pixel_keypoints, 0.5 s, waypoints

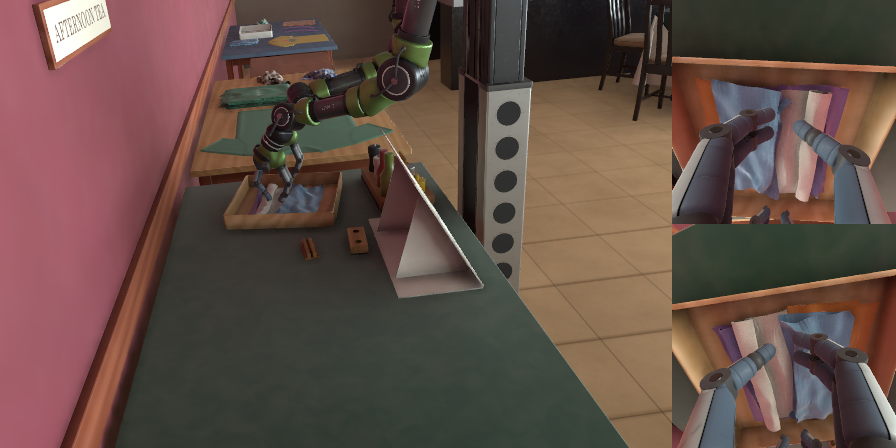R -150 -162 1941, 10 90 42, 99 -3 -16, 18, tips 0 -18 146, 12 17 147, -12 17 147. L -171 -80 1774, 10 90 43, -99 3 16, 20, tips 0 19 145, 12 -18 147, -12 -18 147. Base. Camera 743, -7 -90 -42

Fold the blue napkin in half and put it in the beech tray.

R446361498443418499458416498t500500500i500501500m500500500 L432392498430453499446452498t500500500i500500500m500500500
